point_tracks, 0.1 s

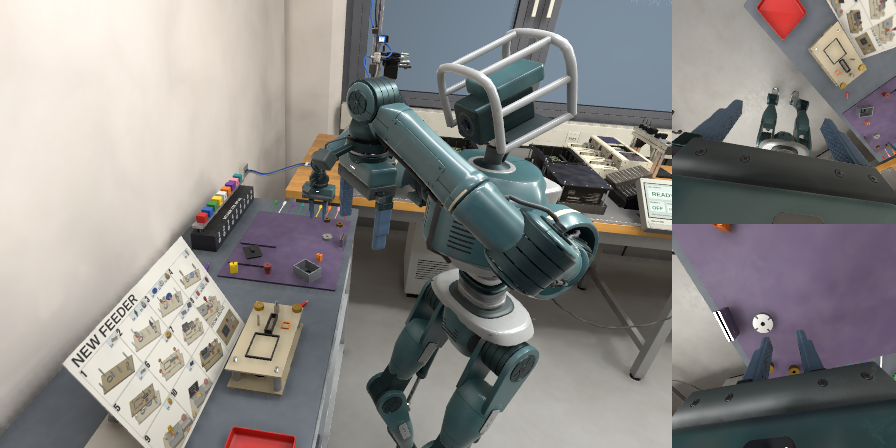R -65 -31 1558, -5 88 48, -97 -15 18, 35. L 43 1 724, -5 87 48, -41 -46 79, 110. Base. Camera 824, 5 -87 -48
0: (318.1, 184.2, 1.500)
1: (324.4, 215.6, 1.553)
2: (310.0, 213.4, 1.563)
10: (366.5, 156.2, 0.666)
11: (343.7, 207.0, 0.775)
12: (379.2, 242.5, 0.673)
base: (0.000, 0.000, 0.000)

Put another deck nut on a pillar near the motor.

0: (322.3, 180.2, 1.545)
1: (328.1, 211.2, 1.594)
2: (314.5, 208.5, 1.609)
10: (366.4, 156.4, 0.666)
11: (343.7, 207.2, 0.775)
12: (379.2, 242.6, 0.673)
